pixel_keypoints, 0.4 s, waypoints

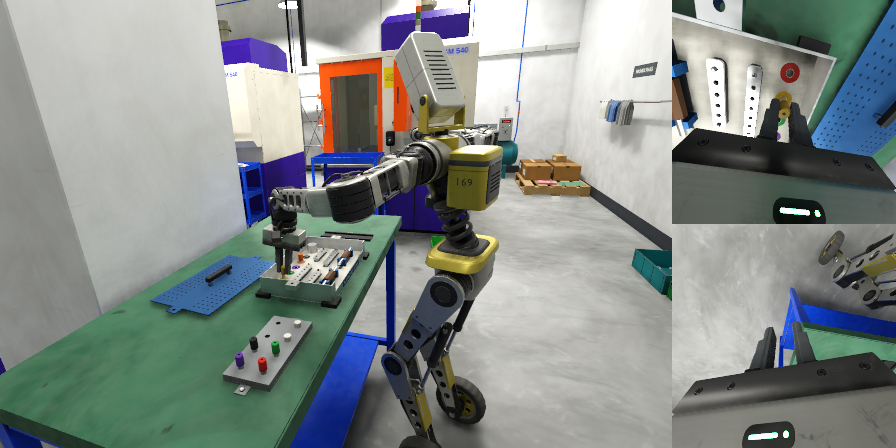R 365 -194 1568, 5 95 31, 9 31 -95, 24. L -150 127 989, -7 93 35, -94 -17 28, 14. Base. Camera 478, -5 -95 -32

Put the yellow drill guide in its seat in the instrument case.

L443509507443567501450568505 B500500500
